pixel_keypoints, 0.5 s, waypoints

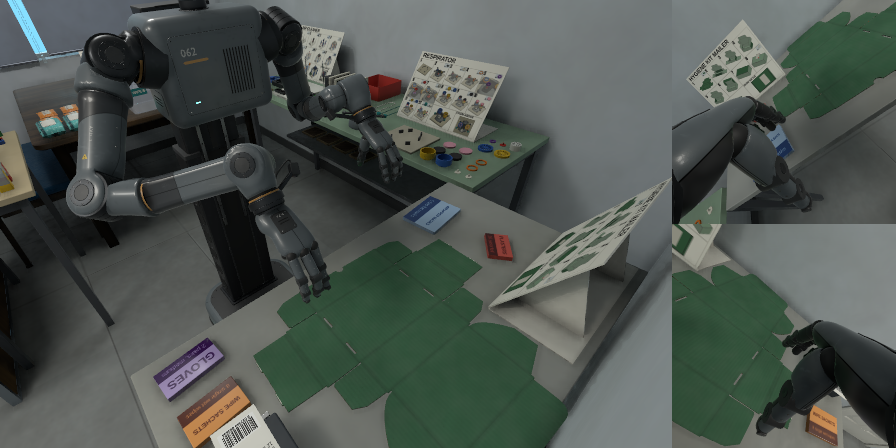R -65 89 678, 4 78 62, 64 46 -62, 96, tips 17 -13 122, 29 106 123, 6 107 125, -18 107 121. L 110 -155 993, 4 78 62, -64 -46 62, 96, tips 17 13 122, 29 -106 123, 6 -107 125, -18 -107 121. Base. Camera 1458, -4 -78 -62

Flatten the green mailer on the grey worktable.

R465551591 L538405560 B500500500
